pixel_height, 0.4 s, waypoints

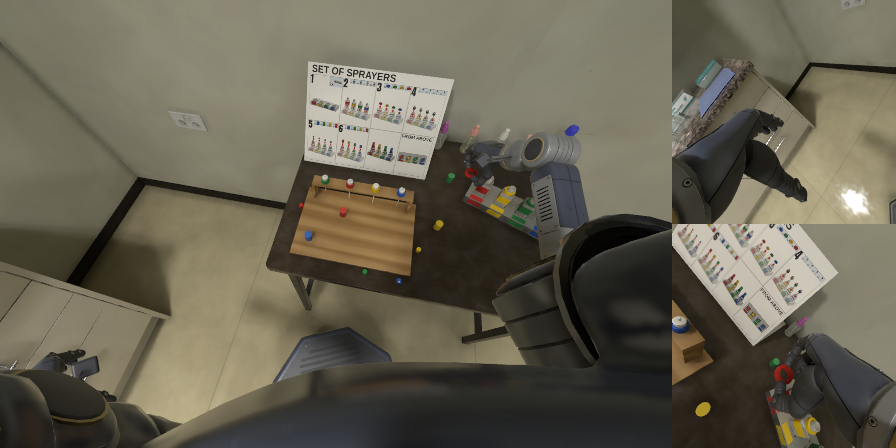R 365 589 470, -1 100 1, -15 -1 99, 14, tips 18 26 107, 17 65 108, 6 45 62, -10 42 56, -22 42 51. L -453 578 -13, 0 100 0, 79 0 -61, 96, tips 15 12 123, 21 -106 124, 4 -106 125, -13 -107 122, -28 -104 102. Base. Camera 743, 0 88 47, 100 0 0

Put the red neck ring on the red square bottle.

R491171127500520500486t499504498i502491496m500500500r500499501l500500501 B500500500
